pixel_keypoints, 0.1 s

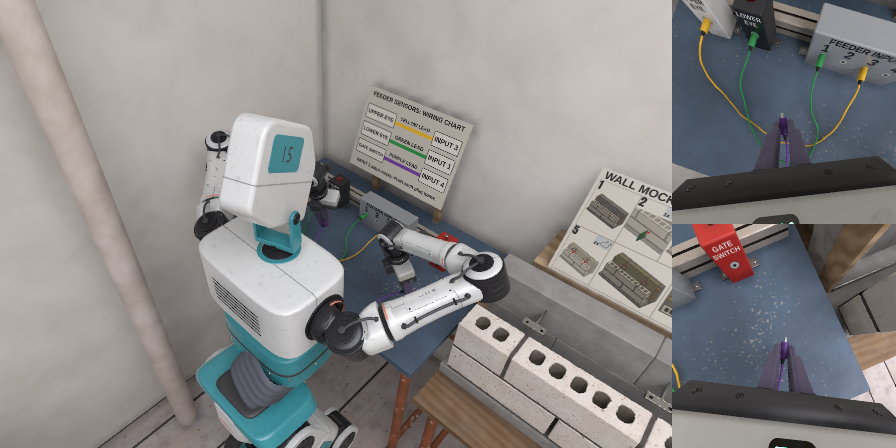R 213 195 1371, 26 64 72, 25 67 -69, 13. L -39 -8 1559, 11 55 83, 95 18 -24, 14. Base. Camera 1130, 0 -75 -66

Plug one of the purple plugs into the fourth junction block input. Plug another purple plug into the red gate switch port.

R568557507571586505574594513 L493466496500499495495497494 B500500500
